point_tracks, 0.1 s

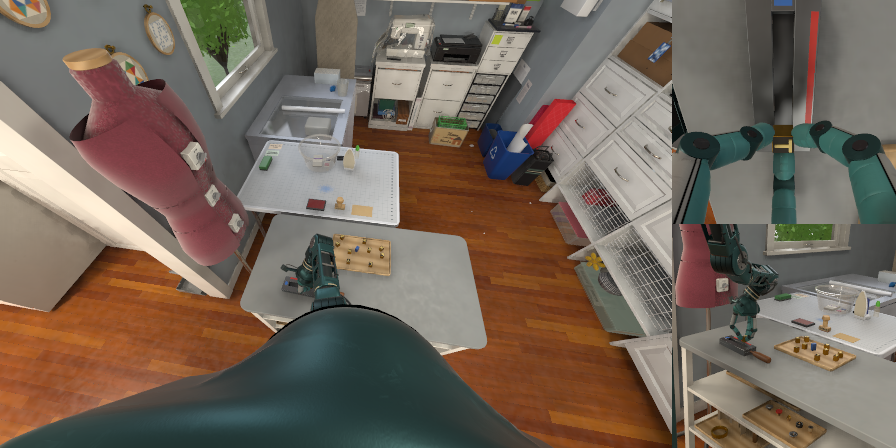R -100 244 900, -2 57 82, 66 -61 44, 14, tips 0 -18 152, 14 8 152, -11 6 152. Base. Camera 1681, 0 -58 -82
0: (307.8, 272.1, 0.801)
1: (307.0, 286.9, 0.892)
2: (313.1, 280.7, 0.907)
3: (0.000, -0.018, 0.152)
4: (0.014, 0.008, 0.152)
5: (-0.011, 0.006, 0.152)
base: (0.000, 0.000, 0.000)

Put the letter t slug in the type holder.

0: (309.0, 273.5, 0.808)
1: (308.9, 286.6, 0.902)
2: (312.5, 282.9, 0.911)
3: (0.001, -0.010, 0.149)
4: (0.005, -0.002, 0.147)
5: (-0.007, 0.004, 0.149)
base: (0.000, 0.000, -0.001)
